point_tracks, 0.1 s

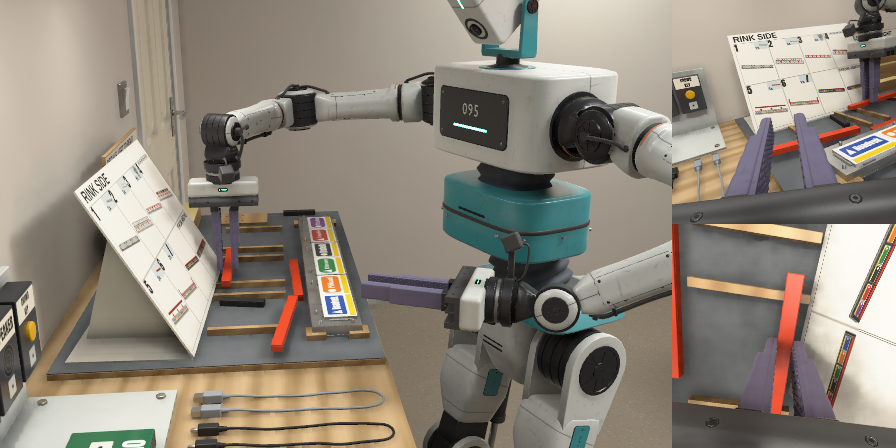R -211 75 1486, 1 96 28, -100 3 -8, 16. L 54 90 1115, -94 -9 32, 33 -27 90, 24. Base. Camera 531, -1 -96 -28
0: (223.4, 201.9, 1.452)
1: (236.0, 261.2, 1.487)
2: (217.3, 261.9, 1.485)
10: (453.9, 294.5, 1.077)
11: (376.6, 279.8, 1.135)
12: (367.9, 290.2, 1.095)
base: (0.000, 0.000, 0.000)

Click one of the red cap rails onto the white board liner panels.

0: (223.3, 197.8, 1.450)
1: (231.7, 257.5, 1.484)
2: (221.2, 257.9, 1.483)
10: (453.9, 294.3, 1.077)
11: (376.6, 279.8, 1.135)
12: (367.9, 290.2, 1.096)
